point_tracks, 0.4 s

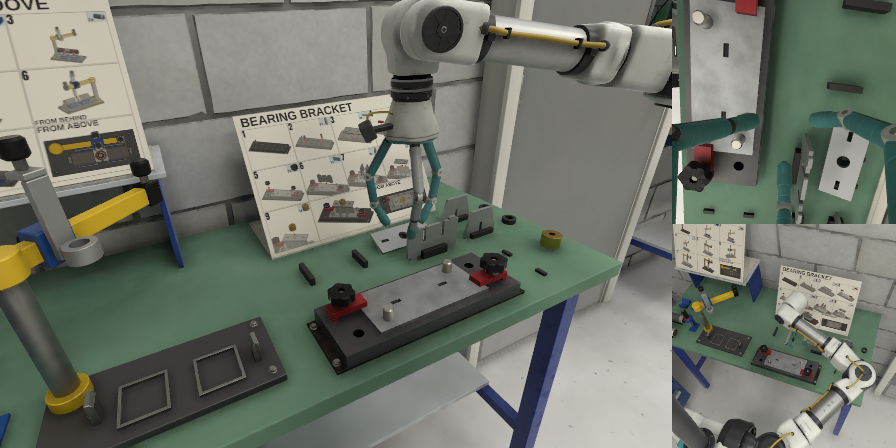R 120 -2 632, 5 89 45, -6 -45 89, 56, tips 0 -34 199, 30 17 199, -29 17 199. Base. Camera 1225, -6 -89 -46
0: (408.0, 153.3, 0.578)
1: (410.8, 232.6, 0.599)
2: (400.7, 212.5, 0.666)
3: (0.000, -0.034, 0.199)
4: (0.030, 0.017, 0.199)
5: (-0.029, 0.017, 0.199)
base: (0.000, 0.000, 0.000)

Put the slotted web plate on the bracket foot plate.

0: (438.1, 144.1, 0.641)
1: (447.2, 214.7, 0.665)
2: (422.1, 200.2, 0.727)
4: (0.030, 0.018, 0.199)
5: (-0.029, 0.018, 0.199)
